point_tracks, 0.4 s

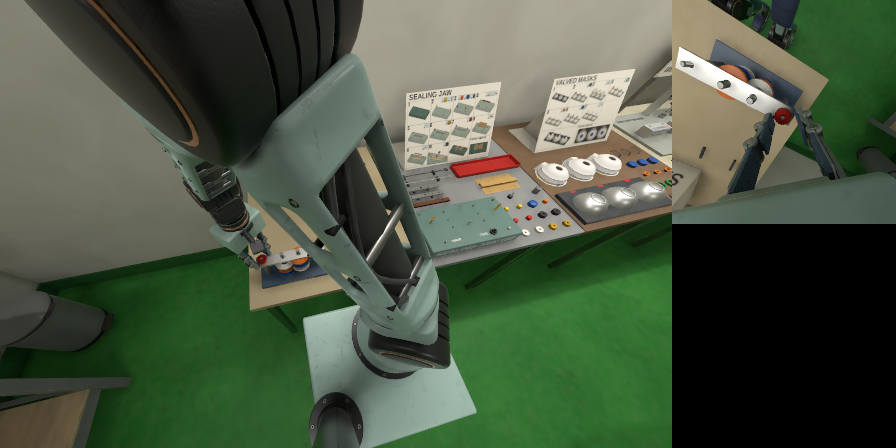R -214 92 627, 1 56 83, -52 71 -47, 37. Base. Camera 704, 0 -56 -83
0: (243.6, 233.6, 0.527)
1: (265.4, 248.0, 0.640)
2: (251.5, 263.9, 0.614)
base: (0.000, 0.000, 0.000)

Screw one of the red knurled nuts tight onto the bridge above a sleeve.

0: (243.8, 233.7, 0.527)
1: (257.3, 247.3, 0.642)
2: (260.0, 264.9, 0.612)
